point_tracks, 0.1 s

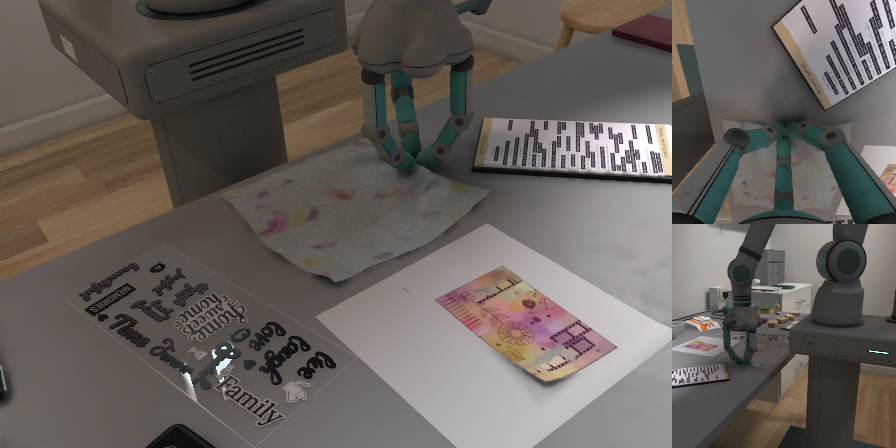R 86 -79 777, 9 82 57, 15 56 -82, 4, tips 0 -10 179, 10 7 179, -11 6 178. Camera 404, -9 -82 -57
0: (410.2, 46.8, 0.709)
1: (410.6, 146.3, 0.787)
2: (415.9, 156.5, 0.767)
3: (0.000, -0.010, 0.179)
4: (0.010, 0.007, 0.179)
5: (-0.011, 0.006, 0.178)

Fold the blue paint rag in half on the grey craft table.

0: (410.2, 50.3, 0.712)
1: (411.1, 149.8, 0.789)
2: (415.4, 158.4, 0.772)
3: (0.000, -0.006, 0.179)
4: (0.007, 0.004, 0.179)
5: (-0.008, 0.005, 0.178)
